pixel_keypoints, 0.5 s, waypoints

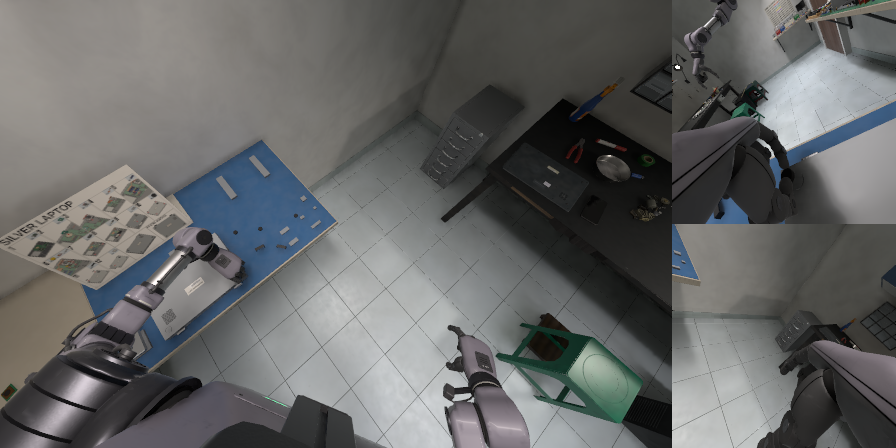R 336 354 647, 0 36 93, 32 -88 34, 56, tips 15 -2 124, 25 95 126, 5 44 74, -11 40 66, -27 38 60. L -377 188 851, 2 37 93, -81 -54 23, 4, tips 16 -31 109, 22 -57 110, 5 -44 64, -12 -42 58, -28 -40 52. Base. Head 19 69. Camera 1710, 0 -36 -93

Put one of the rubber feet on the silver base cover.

R638693498613700501616663497t500501501i500500500m500500500r500500500l500500500 L388565523401571518404575521t501496498i500504498m500501501r500500501l500501500 B500500500
